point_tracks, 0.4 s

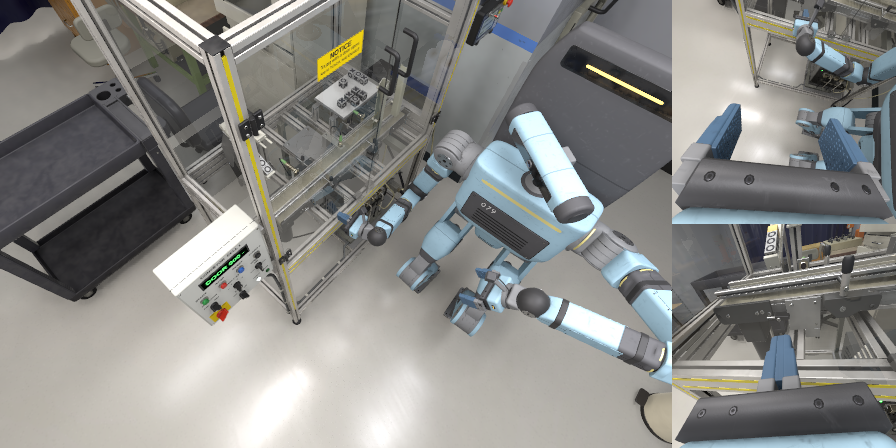R 19 -30 1499, -82 -46 33, 57 -72 40, 0. L 409 185 1093, -62 -11 78, 61 -69 39, 92. Camera 2255, 2 -47 -88
0: (364.7, 229.3, 1.460)
1: (338.4, 217.3, 1.495)
2: (341.1, 213.8, 1.503)
10: (512.0, 296.0, 1.000)
11: (480.7, 271.3, 1.115)
12: (463.1, 299.6, 1.072)

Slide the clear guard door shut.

0: (363.2, 228.0, 1.463)
1: (337.0, 216.0, 1.498)
2: (339.7, 212.5, 1.506)
